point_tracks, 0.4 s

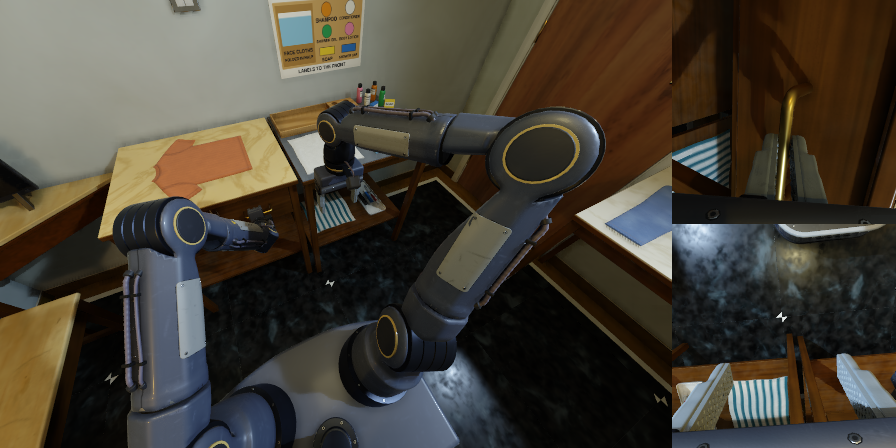R 6 -58 615, 0 62 79, -91 33 -26, 85. L -295 -33 847, -37 -33 87, -21 -88 -43, 10. Base. Head -25 52. Camera 1362, 0 -61 -79
0: (337.8, 166.1, 0.521)
1: (354.3, 196.1, 0.629)
2: (319.6, 207.6, 0.602)
10: (259.5, 225.0, 0.743)
11: (255.6, 210.7, 0.841)
12: (258.3, 217.7, 0.853)
base: (0.000, 0.000, 0.000)
head: (-0.436, 0.908)

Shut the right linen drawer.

0: (337.8, 166.1, 0.521)
1: (354.3, 196.0, 0.629)
2: (319.6, 207.6, 0.602)
10: (259.5, 225.0, 0.743)
11: (254.4, 207.5, 0.835)
12: (259.6, 220.8, 0.859)
